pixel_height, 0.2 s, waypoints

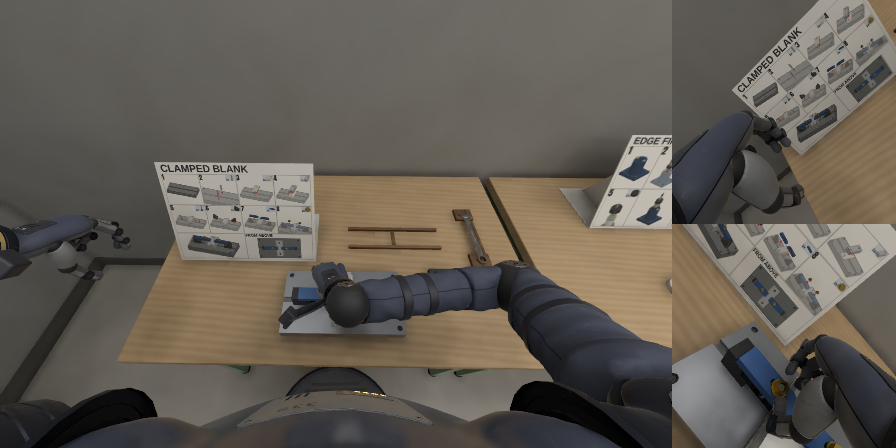R -32 598 227, -2 100 0, -32 -1 95, 17, tips 17 24 107, 17 70 108, 7 43 74, -10 40 66, -21 39 59. L -433 409 221, 0 100 0, -16 0 -99, 49, tips 15 -15 124, 24 -78 125, 6 -79 125, -10 -40 66, -21 -39 60. Base. Camera 681, 0 80 59, 100 0 0

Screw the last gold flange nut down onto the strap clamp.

R322290085500457500499t500500500i500500500m500500499l500500500 L107257272500500500501t500499500i500500500m500500500r500500499l500500500 B500500500
